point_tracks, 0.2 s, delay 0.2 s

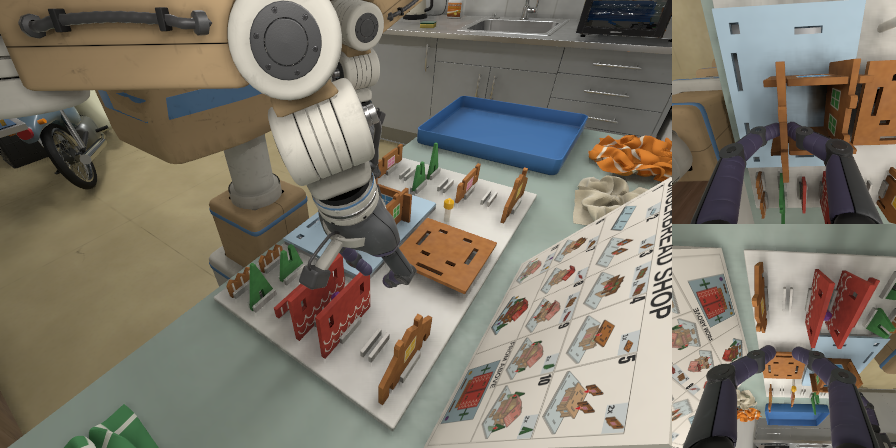R 52 63 464, 27 57 78, -78 -34 52, 18, tips 0 -18 146, 0 17 146. L 47 -84 774, 6 79 61, 78 35 -52, 1, tips 0 9 145, 0 -9 145. Base. Camera 528, -7 -79 -61
0: (354.6, 218.1, 0.370)
1: (388.4, 278.3, 0.454)
2: (363.3, 266.0, 0.474)
3: (0.000, -0.018, 0.146)
4: (0.000, 0.017, 0.146)
10: (355.7, 130.9, 0.700)
11: (361.0, 185.1, 0.768)
12: (352.9, 182.3, 0.779)
13: (0.000, 0.009, 0.145)
14: (0.000, -0.009, 0.145)
base: (0.000, 0.000, 0.000)

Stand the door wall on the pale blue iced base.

0: (354.6, 218.0, 0.370)
1: (388.5, 278.3, 0.454)
2: (363.1, 265.9, 0.474)
3: (0.000, -0.017, 0.146)
4: (0.000, 0.018, 0.146)
10: (355.9, 137.8, 0.709)
11: (360.9, 190.8, 0.777)
12: (353.4, 188.0, 0.787)
13: (0.000, -0.011, 0.133)
14: (0.000, 0.020, 0.128)
